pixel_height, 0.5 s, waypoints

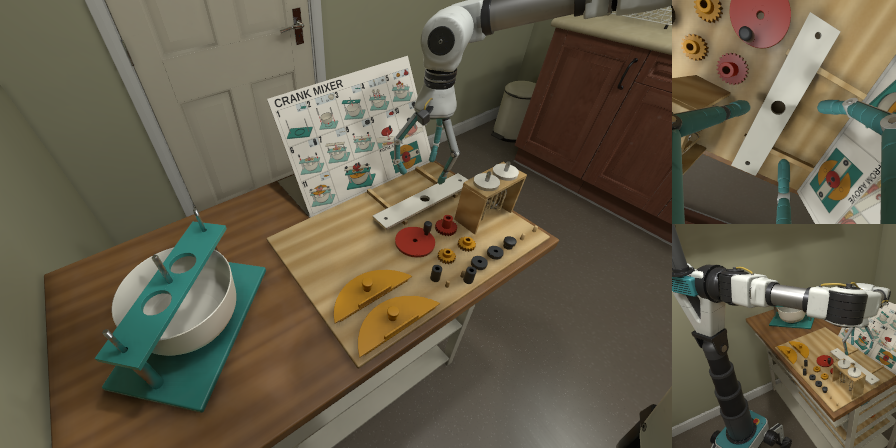R 188 499 689, 0 100 0, -52 0 85, 87, tips 0 -50 199, 43 25 199, -43 25 200. Base. Camera 616, -3 70 72, 100 5 0

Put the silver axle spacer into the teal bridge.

R422189051500498500499t500500500i500500500m500500500 B500500500
